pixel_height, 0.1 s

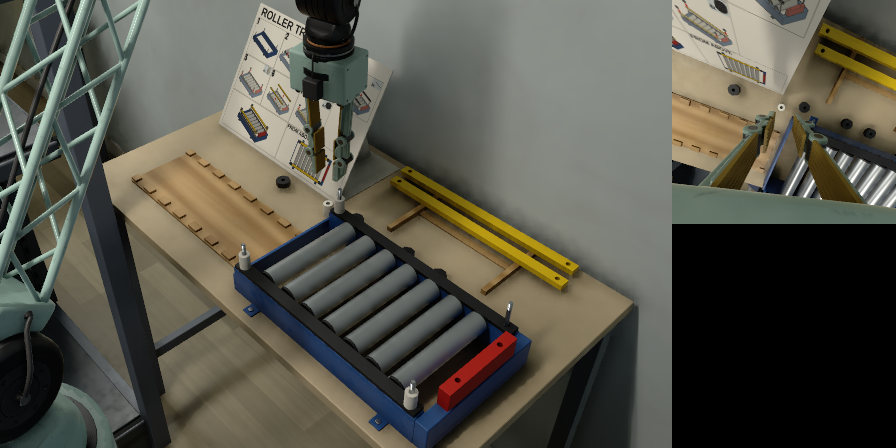R -11 852 1173, 0 100 -2, 84 -1 -55, 36. Camera 990, 0 65 76, 100 0 0

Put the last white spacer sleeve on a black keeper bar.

R327175100502498499500
